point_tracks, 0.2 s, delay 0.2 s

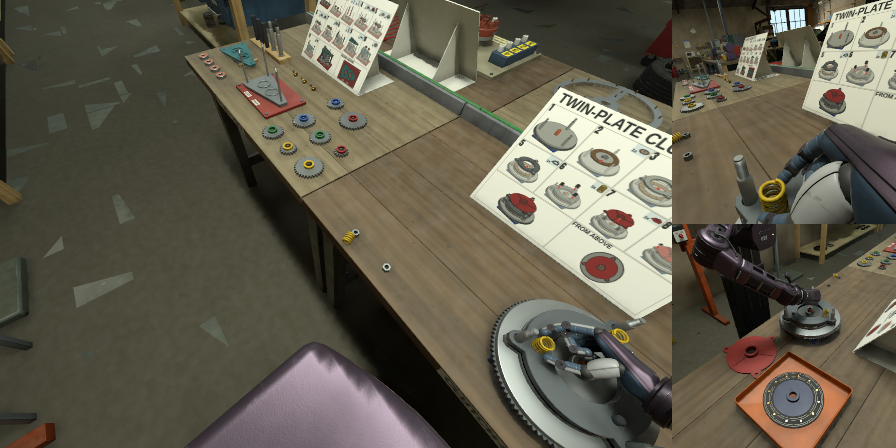R 353 201 450, -72 18 67, 26 -82 50, 17, tips 13 20 104, 13 61 105, 6 37 55, -8 35 49, -18 34 45. Base. Head 50 55. Camera 1431, 0 -58 -82
0: (658.5, 355.4, 0.370)
1: (550.0, 356.6, 0.441)
2: (547.1, 333.3, 0.460)
3: (0.013, 0.020, 0.104)
4: (0.013, 0.061, 0.105)
5: (0.006, 0.037, 0.055)
6: (-0.008, 0.035, 0.049)
7: (-0.018, 0.034, 0.045)
base: (0.000, 0.000, 0.000)
head: (0.872, 0.958)

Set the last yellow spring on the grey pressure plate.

0: (658.8, 355.6, 0.370)
1: (550.5, 359.2, 0.439)
2: (547.0, 331.2, 0.461)
3: (0.013, 0.014, 0.104)
4: (0.013, 0.065, 0.105)
5: (0.006, 0.036, 0.062)
6: (-0.008, 0.034, 0.054)
7: (-0.018, 0.034, 0.048)
